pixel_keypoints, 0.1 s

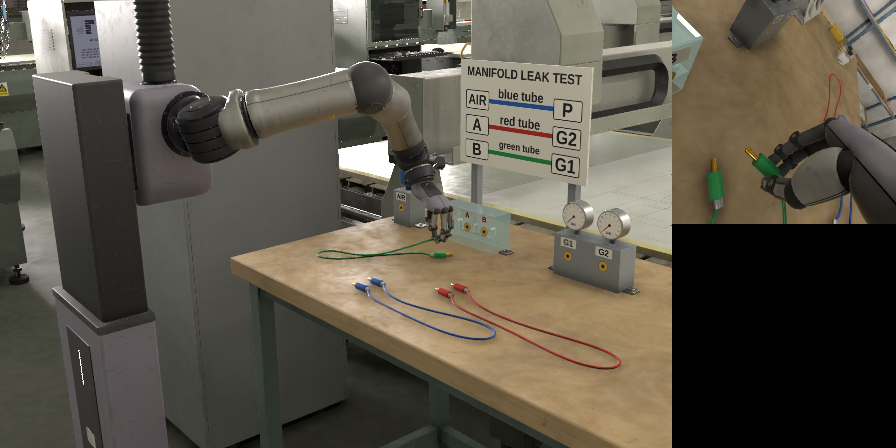R 211 25 1668, 2 94 35, 49 30 -82, 7, tips 12 28 104, 20 48 105, 5 47 105, -8 36 47. Base. Camera 569, -4 -96 -29

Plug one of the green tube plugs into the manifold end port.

R613438507608517505614522509t502518493i498491497m500492496r500500500 B500500500
